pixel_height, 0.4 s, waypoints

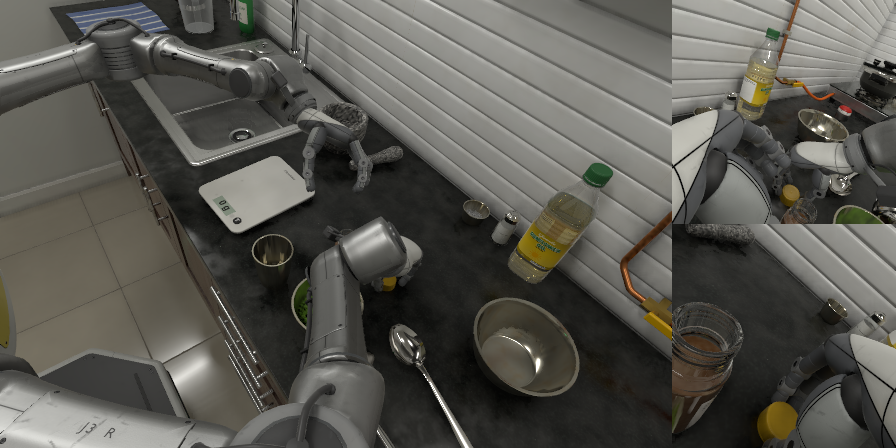R 159 650 443, 0 100 0, 68 0 73, 30, tips 15 28 134, 25 74 135, 7 75 135, -12 69 131. L 44 499 540, 5 59 -81, -100 0 -6, 71, tips 12 -7 134, 25 -94 135, 6 -95 135, -12 -95 131. Camera 666, 7 75 66, 100 -9 0

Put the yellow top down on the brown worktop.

R385278015500501500486t499516496i498489497m500492498r500500500 L293160193500501500501t500500500i500500500m500500500r500500500
